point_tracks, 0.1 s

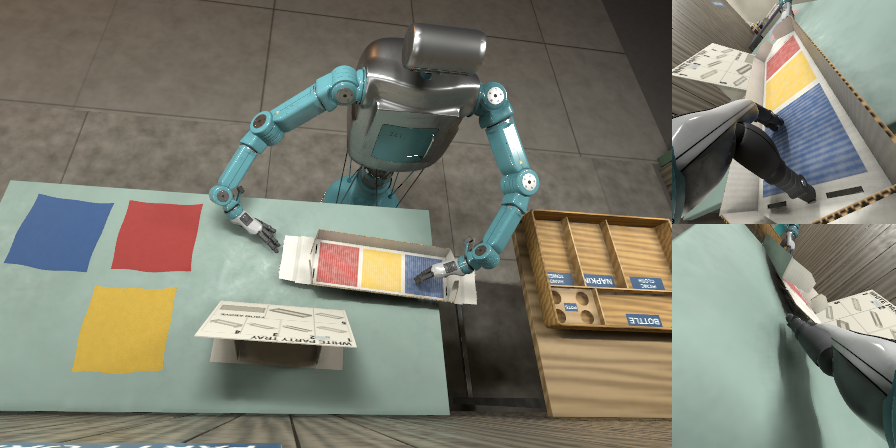R -295 54 1386, 1 59 81, 83 45 -34, 30, tips 56 104 74, 27 143 97, 4 153 102. L 351 197 1357, -19 48 86, 96 -11 28, 96, tips 15 13 123, 21 -106 124, 4 -106 125. Base. Camera 2076, 13 -42 -90
0: (249.9, 218.2, 1.290)
1: (251.2, 234.4, 1.395)
2: (261.3, 240.5, 1.378)
3: (0.056, 0.104, 0.074)
4: (0.027, 0.143, 0.097)
5: (0.004, 0.153, 0.102)
10: (445.2, 264.1, 1.255)
11: (444.3, 274.4, 1.373)
12: (416.4, 279.1, 1.341)
13: (0.015, 0.013, 0.123)
14: (0.021, -0.106, 0.124)
15: (0.004, -0.106, 0.125)
base: (0.000, 0.000, 0.000)

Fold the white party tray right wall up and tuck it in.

0: (250.1, 218.3, 1.290)
1: (251.4, 234.5, 1.395)
2: (261.4, 240.6, 1.378)
10: (444.8, 264.3, 1.259)
11: (442.9, 274.7, 1.377)
12: (416.8, 279.0, 1.346)
13: (0.016, 0.007, 0.124)
15: (0.004, -0.106, 0.126)
